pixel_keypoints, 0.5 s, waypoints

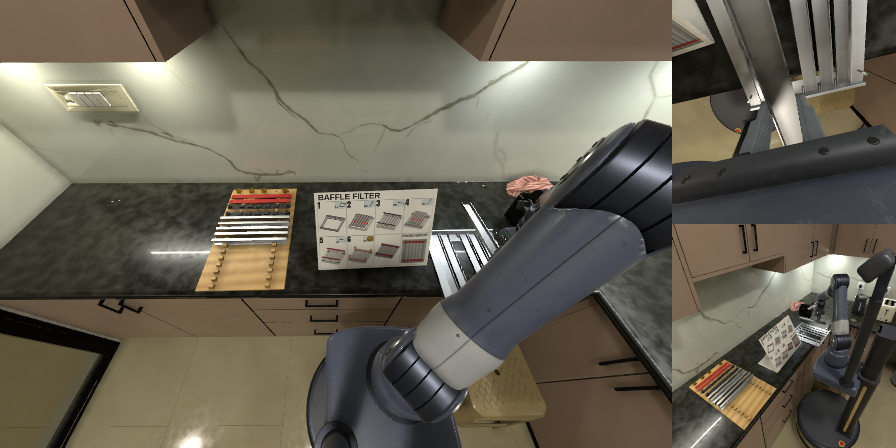R 486 98 656, 1 63 78, 100 -6 4, 31. Base. Head 0 52. Camera 787, 0 -62 -78

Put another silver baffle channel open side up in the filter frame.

R670550662645577641651578638 B500500500 E500500
